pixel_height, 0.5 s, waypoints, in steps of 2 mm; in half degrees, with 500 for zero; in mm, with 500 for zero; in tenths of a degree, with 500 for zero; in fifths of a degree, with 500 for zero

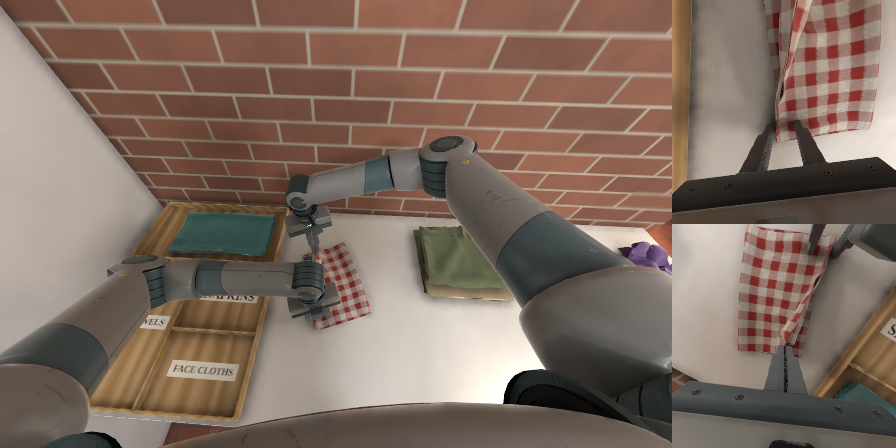R -70 682 453, 7 100 2, -95 7 -30, 3. L -52 756 246, 4 100 1, 95 -4 30, 38. Base. Head -7 51. Camera 1577, 0 78 63, 100 0 0

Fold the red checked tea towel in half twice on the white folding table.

R314247447501500498503 L318316410500500500490 B500500500
